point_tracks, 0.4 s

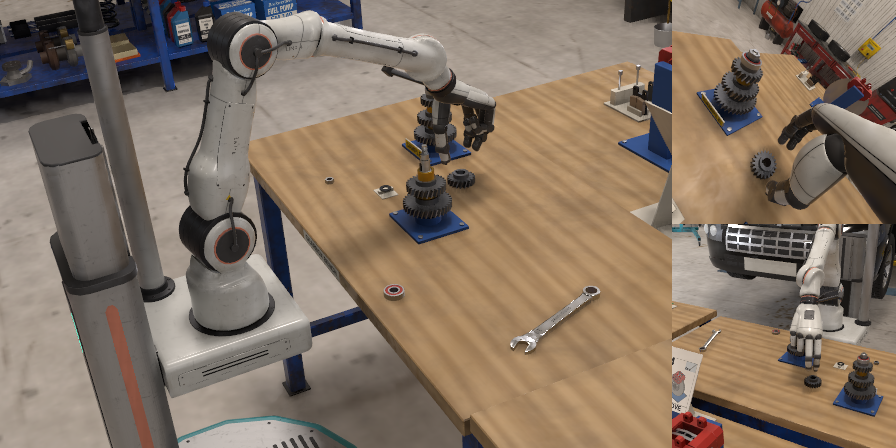R 276 -170 2046, 8 87 49, 71 -39 58, 71, tips 21 20 176, 34 113 178, 9 113 178, -14 57 94, -30 55 85. Base. Camera 998, -10 -86 -50
0: (457.1, 97.1, 1.987)
1: (444.9, 154.3, 2.019)
2: (470.7, 140.2, 2.072)
3: (0.021, 0.020, 0.176)
4: (0.034, 0.113, 0.178)
5: (0.009, 0.113, 0.178)
6: (-0.014, 0.057, 0.094)
7: (-0.030, 0.055, 0.085)
base: (0.000, 0.000, 0.000)

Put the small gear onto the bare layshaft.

0: (458.9, 106.5, 2.008)
1: (447.2, 162.9, 2.042)
2: (472.9, 148.2, 2.094)
3: (0.021, 0.021, 0.176)
4: (0.034, 0.112, 0.178)
6: (-0.014, 0.058, 0.093)
7: (-0.029, 0.055, 0.085)
